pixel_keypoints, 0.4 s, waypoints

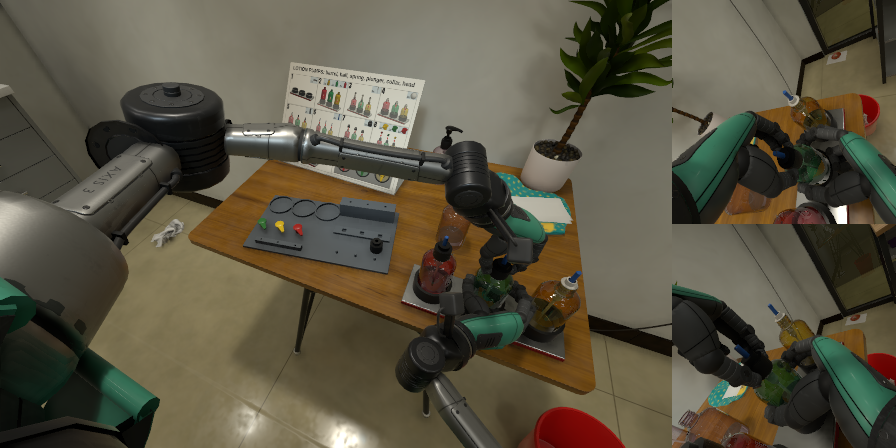R 280 109 526, 35 -48 81, 94 21 -28, 54, tips 15 8 124, 24 77 125, 7 78 125, -10 43 56, -22 42 51. L 274 69 494, 6 68 73, -99 15 -5, 21, tips 16 -25 124, 24 -64 126, 6 -59 125, -10 -40 59, -21 -40 54. Base. Head 27 39. Camera 1302, -5 -70 -71

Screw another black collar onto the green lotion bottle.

R663670501639584497675597505t501514499i499494500m500494499r500499500l500500500 L690481507654554514671562489t499488497i499508498m499505497r500499498l500499498 B500500500
